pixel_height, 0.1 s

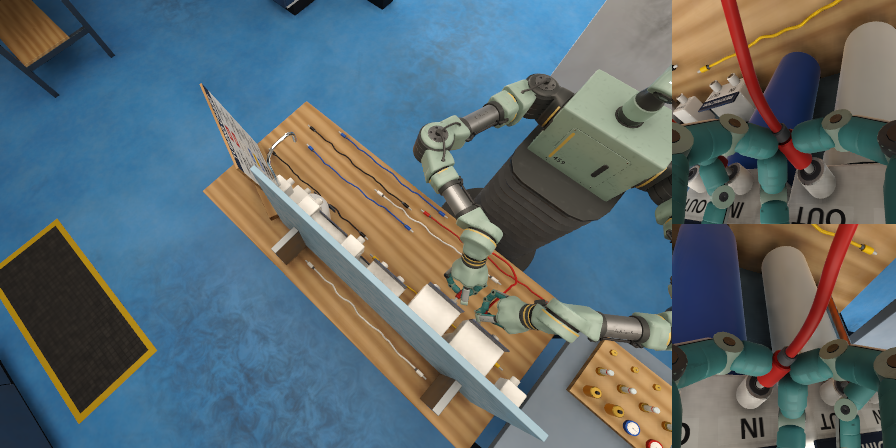R 309 993 120, 1 88 -48, 65 -37 -66, 9, tips 0 -16 133, 8 8 131, -5 9 130. L 362 994 74, -37 92 14, 67 37 -64, 8, tips 0 14 133, 9 -8 131, -3 -10 130. Base. Camera 1301, -5 94 33, 100 5 0

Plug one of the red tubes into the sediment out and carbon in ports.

R460296308500500500491t500512492i490490490m506489492 L480313308500500500492t500487492i488509490m506512492 B500500500
